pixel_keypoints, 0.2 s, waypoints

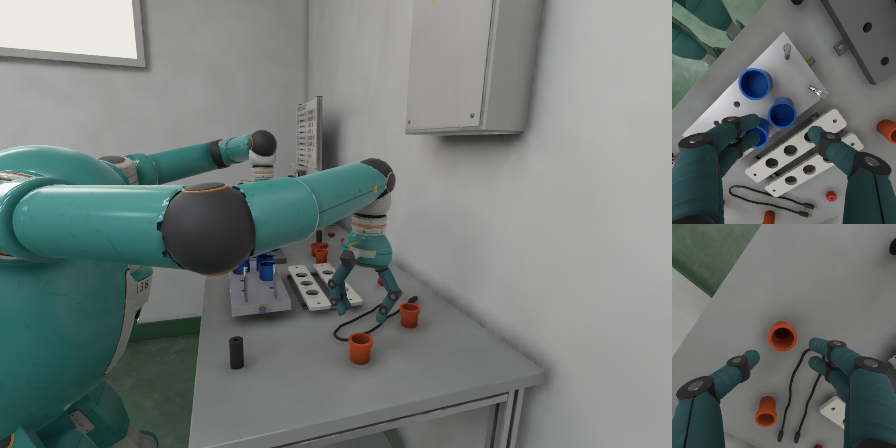R 48 155 639, -5 97 24, -89 -15 43, 54, tips 0 -36 145, 12 35 147, -12 35 147. L -197 22 962, -3 98 19, 43 -16 89, 53, tips 0 35 145, 12 -35 146, -12 -35 147. Base. Camera 390, 2 -98 -22

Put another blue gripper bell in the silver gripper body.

R530532500543633501508619498t500500500i500500499m500500499 L424436549432495549416503544t500502500i500499500m500500500 B500500500
